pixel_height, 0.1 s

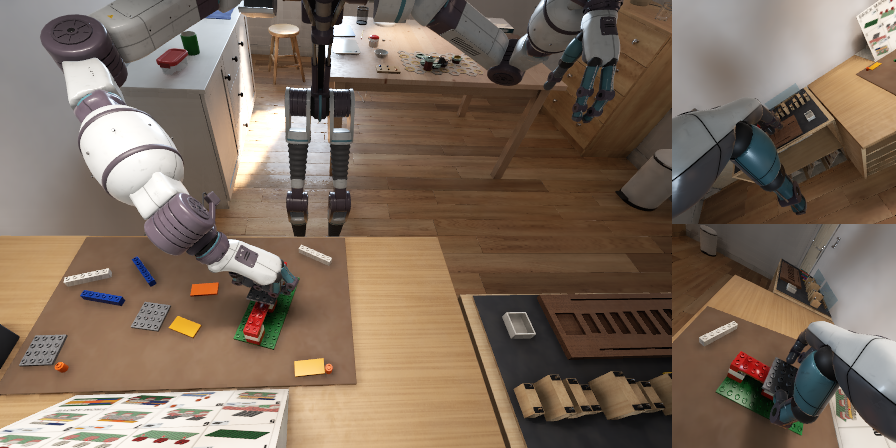R -120 653 381, 2 100 5, 98 -1 -21, 33, tips 23 21 138, 24 95 139, 8 55 82. L 552 336 721, 0 100 0, -6 0 100, 119, tips 21 13 152, 30 -130 154, 6 -130 154. Base. Camera 748, 4 74 67, 100 -6 0

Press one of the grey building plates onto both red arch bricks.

R265289089503500500485t500504499i501496499m500500500 B500500500
